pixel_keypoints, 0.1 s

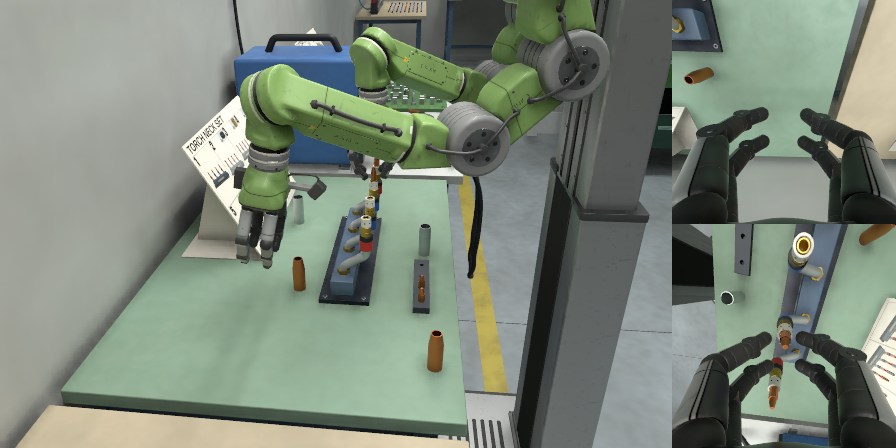R 82 -117 1260, 3 89 45, -100 6 -5, 26, tips 19 -21 146, 18 21 146, -18 21 147, -18 -21 146. L -122 41 927, -14 87 47, -14 45 -88, 34, tips 18 25 147, 18 -25 146, -18 -25 146, -18 25 146. Base. Camera 652, -3 -89 -45

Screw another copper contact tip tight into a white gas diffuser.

R534339499541417503526420496t500500500i500500500m500499500r500500500 L430436500t500500500i500500500m500501500r500499500 B500500500
